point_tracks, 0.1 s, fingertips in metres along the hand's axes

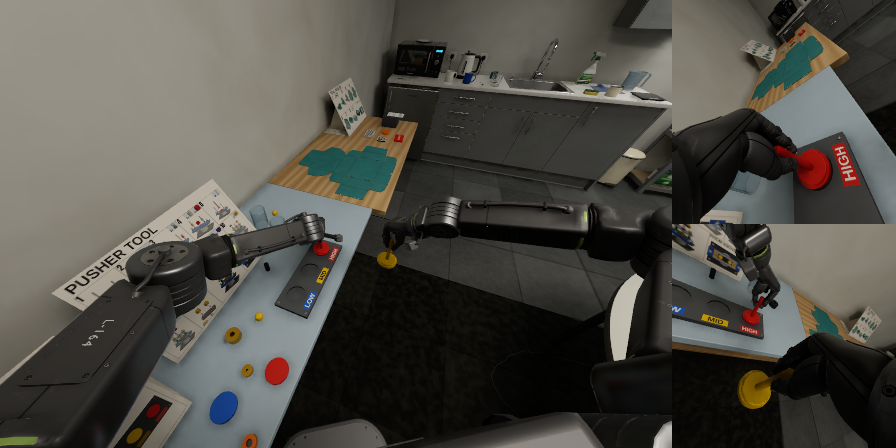R 158 60 634, 0 71 70, -56 -58 59, 4, tips 13 31 105, 20 48 106, 5 47 106, -8 35 49, -18 34 45. L -53 45 762, 1 61 79, -3 79 -61, 4, tips 13 -28 104, 20 -44 106, 5 -45 106, -8 -35 49, -18 -34 45. Base. Head -9 44. Camera 657, 0 -71 -70
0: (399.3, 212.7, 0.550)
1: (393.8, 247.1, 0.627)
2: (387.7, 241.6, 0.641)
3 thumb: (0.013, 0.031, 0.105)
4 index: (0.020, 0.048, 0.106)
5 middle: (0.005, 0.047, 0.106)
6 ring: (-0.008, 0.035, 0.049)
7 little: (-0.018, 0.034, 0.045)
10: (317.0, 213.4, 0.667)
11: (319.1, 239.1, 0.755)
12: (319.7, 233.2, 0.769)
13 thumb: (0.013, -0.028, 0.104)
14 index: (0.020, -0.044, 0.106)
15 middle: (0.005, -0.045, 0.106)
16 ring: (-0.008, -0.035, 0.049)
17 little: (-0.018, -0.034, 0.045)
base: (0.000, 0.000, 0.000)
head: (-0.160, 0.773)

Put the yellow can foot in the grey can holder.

0: (399.3, 212.7, 0.550)
1: (393.3, 246.6, 0.628)
2: (388.2, 242.1, 0.640)
3 thumb: (0.013, 0.039, 0.103)
4 index: (0.019, 0.045, 0.104)
5 middle: (0.005, 0.043, 0.104)
7 little: (-0.018, 0.033, 0.046)
10: (317.1, 215.0, 0.670)
11: (319.3, 239.9, 0.759)
12: (319.7, 235.0, 0.771)
13 thumb: (0.013, -0.035, 0.103)
14 index: (0.019, -0.040, 0.105)
15 middle: (0.005, -0.042, 0.104)
